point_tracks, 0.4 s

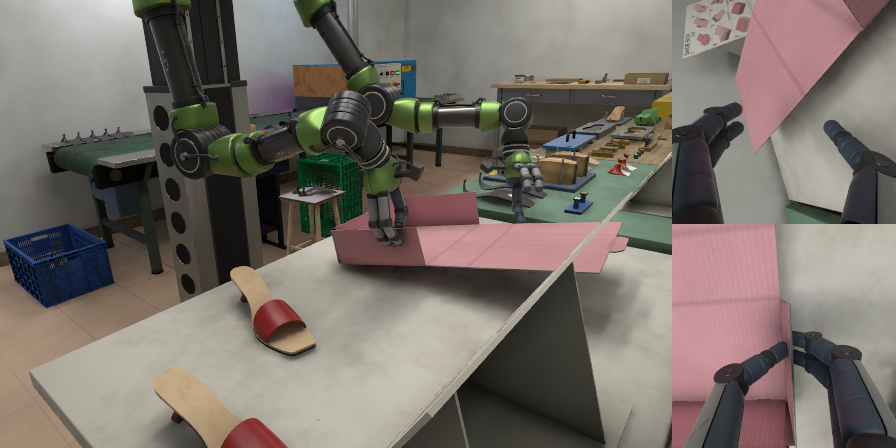R 112 23 853, 24 95 19, -57 30 -77, 0, tips 0 -2 142, 12 11 145, -12 10 145. L 413 -43 998, -9 74 -66, 8 67 74, 90, tips 0 54 145, 12 -53 147, -12 -53 147. Base. Camera 1213, -4 -94 -34
0: (380.7, 172.4, 0.831)
1: (397.8, 233.6, 0.861)
2: (392.8, 237.1, 0.846)
3: (0.000, -0.002, 0.142)
4: (0.012, 0.011, 0.145)
5: (-0.012, 0.010, 0.145)
10: (516.3, 166.5, 1.078)
11: (520.3, 220.1, 1.038)
12: (531.7, 184.5, 0.958)
13: (0.000, 0.054, 0.145)
14: (0.012, -0.053, 0.147)
15: (-0.012, -0.053, 0.147)
base: (0.000, 0.000, 0.000)

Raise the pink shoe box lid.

0: (370.4, 167.6, 0.841)
1: (391.1, 227.9, 0.867)
2: (386.0, 231.2, 0.851)
3: (0.000, 0.019, 0.129)
4: (0.012, -0.013, 0.131)
5: (-0.012, -0.013, 0.131)
10: (518.9, 173.8, 1.078)
11: (522.9, 225.7, 1.027)
12: (531.7, 186.7, 0.954)
14: (0.012, -0.054, 0.147)
